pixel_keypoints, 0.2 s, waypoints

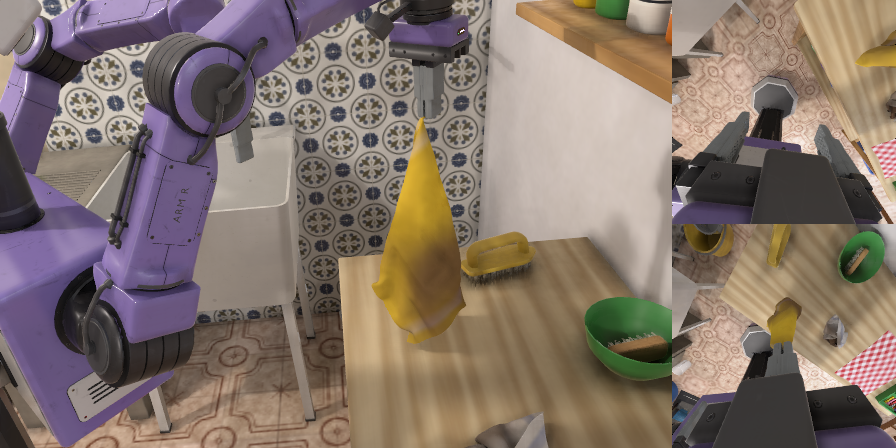R 132 -165 783, 11 84 53, 77 27 -58, 2. L -179 -125 881, 8 86 51, 73 30 -62, 94. Camera 684, -8 -86 -51

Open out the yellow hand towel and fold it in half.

R589192502581323500599324504 L373270500
